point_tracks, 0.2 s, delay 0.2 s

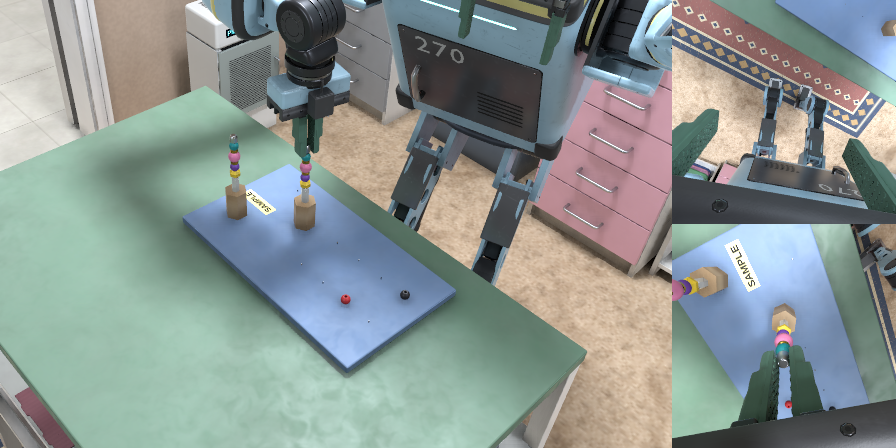R -44 -118 1137, -5 74 67, 85 -32 42, 11. L 233 -252 1040, -6 74 67, -85 -39 35, 110. Base. Camera 854, 6 -74 -67
0: (308.3, 75.0, 1.056)
1: (296.9, 147.3, 1.130)
2: (314.9, 141.5, 1.143)
10: (523.8, -45.2, 0.960)
11: (461.0, 26.0, 1.063)
12: (549.1, 54.4, 1.018)
base: (0.000, 0.000, 0.000)

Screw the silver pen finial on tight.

0: (308.5, 74.4, 1.057)
1: (297.1, 141.8, 1.140)
2: (314.9, 146.2, 1.135)
10: (523.7, -45.1, 0.960)
11: (460.9, 26.1, 1.063)
12: (548.9, 54.5, 1.018)
